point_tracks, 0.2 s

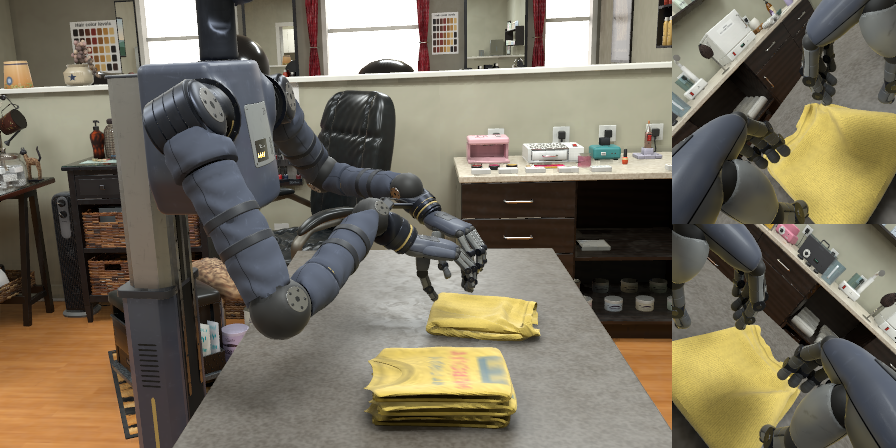R 222 126 1406, 31 91 28, 94 -33 5, 50, tips 15 14 125, 21 79 125, 4 79 125, -13 80 121, -28 81 109. L 261 99 1520, 22 97 1, -68 14 72, 49, tips 15 -15 124, 21 -78 125, 4 -79 125, -12 -79 122, -28 -81 110. Base. Camera 543, -4 -97 -23
0: (431.8, 232.0, 1.373)
1: (431.8, 293.7, 1.405)
2: (465.1, 281.6, 1.408)
3: (0.015, 0.014, 0.125)
4: (0.021, 0.079, 0.125)
5: (0.004, 0.079, 0.125)
6: (-0.013, 0.080, 0.121)
7: (-0.028, 0.081, 0.109)
10: (446.1, 214.6, 1.518)
11: (445.6, 271.5, 1.545)
12: (471.9, 268.3, 1.495)
13: (0.015, -0.015, 0.124)
14: (0.021, -0.078, 0.125)
15: (0.004, -0.079, 0.125)
16: (-0.012, -0.079, 0.122)
17: (-0.028, -0.081, 0.110)
base: (0.000, 0.000, 0.000)

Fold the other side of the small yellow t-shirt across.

0: (418.1, 237.2, 1.386)
1: (422.3, 298.5, 1.414)
2: (454.7, 284.7, 1.417)
6: (-0.013, 0.079, 0.121)
10: (433.9, 219.7, 1.529)
11: (436.9, 276.4, 1.553)
12: (462.2, 271.8, 1.502)
13: (0.015, -0.014, 0.124)
14: (0.021, -0.079, 0.125)
16: (-0.012, -0.080, 0.122)
17: (-0.028, -0.082, 0.109)
